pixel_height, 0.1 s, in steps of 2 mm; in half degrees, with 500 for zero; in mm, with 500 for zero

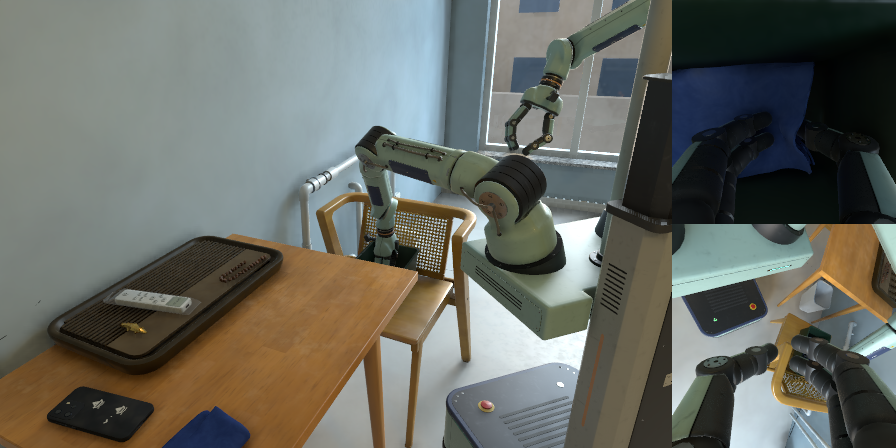R 521 391 1387, -43 86 -27, -90 -39 18, 16, tips 0 -19 176, 15 19 178, -15 19 178. L 158 906 1570, 7 99 12, 46 -14 88, 27, tips 0 25 176, 15 -24 178, -15 -24 177. Camera 1384, -1 41 91, 100 4 0

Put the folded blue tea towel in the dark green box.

R520145496500500500499t500500500i500500500m500500500 L387271244500500500501t500500500i500499500m500500500
